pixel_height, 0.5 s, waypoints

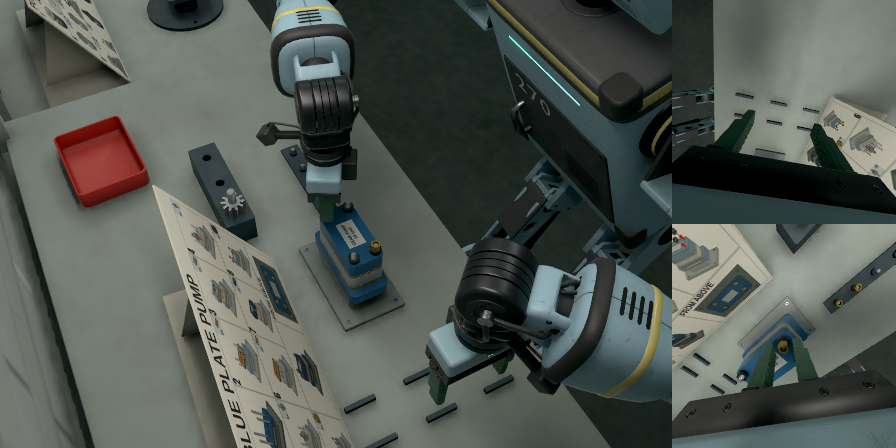R -23 841 687, 0 100 0, 5 0 100, 25. L 152 795 378, 1 100 0, -89 0 -45, 78. Base. Camera 992, -1 79 61, 100 1 0

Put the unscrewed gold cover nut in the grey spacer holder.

R326205150501594500475 L468377197
